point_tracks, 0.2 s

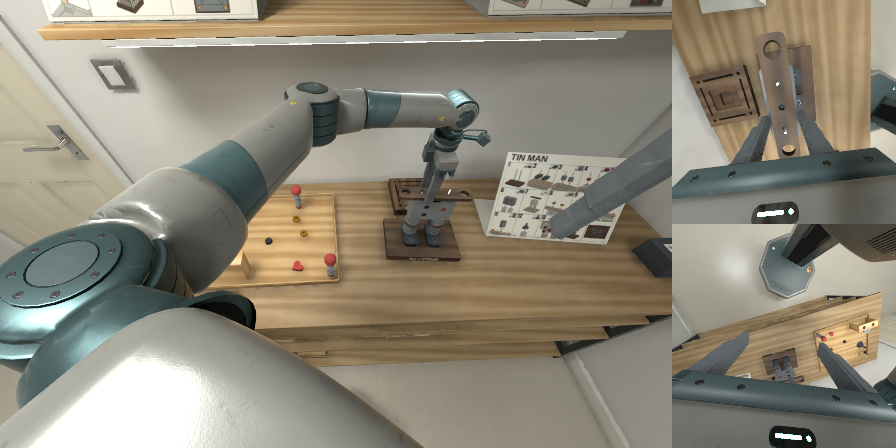R 296 27 262, -17 55 82, -92 -39 7, 128. L 277 -97 801, 0 63 78, -4 78 -63, 54. Base. Head 36 51. Camera 1582, 0 -63 -78
0: (843.3, 159.9, 0.164)
1: (707.9, 280.2, 0.257)
2: (559.8, 220.5, 0.268)
10: (438.0, 159.0, 0.707)
11: (428.3, 200.1, 0.778)
12: (424.0, 182.8, 0.824)
base: (0.000, 0.000, 0.000)
head: (0.634, 0.888)

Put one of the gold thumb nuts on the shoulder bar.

0: (843.2, 159.8, 0.164)
1: (708.1, 280.2, 0.257)
2: (559.7, 220.6, 0.268)
10: (434.4, 155.3, 0.701)
11: (424.8, 197.1, 0.771)
12: (420.7, 179.9, 0.817)
